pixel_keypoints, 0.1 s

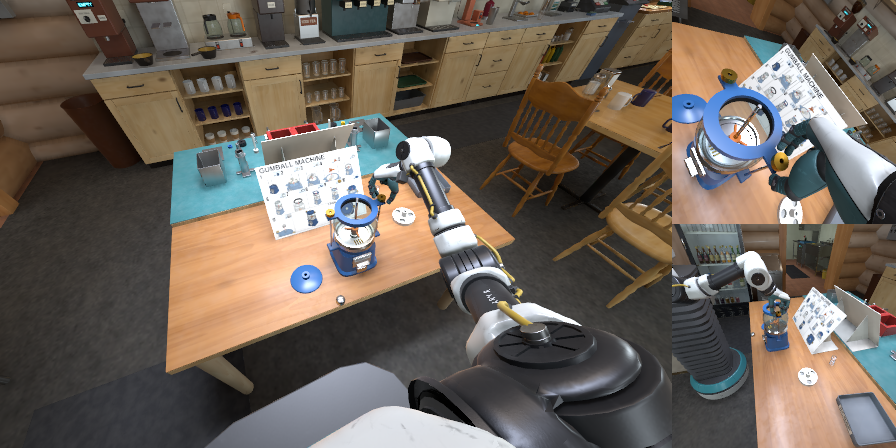R 148 -87 816, 1 67 74, -77 -47 43, 35, tips 16 22 125, 23 72 125, 7 72 126, -10 41 61, -22 39 55. Base. Head -25 48. Camera 839, 0 -67 -75

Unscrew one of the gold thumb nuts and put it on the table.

R550411499548465497541452502t500500500i500500500m500500500r500498503l501500502 B500500500 E501500
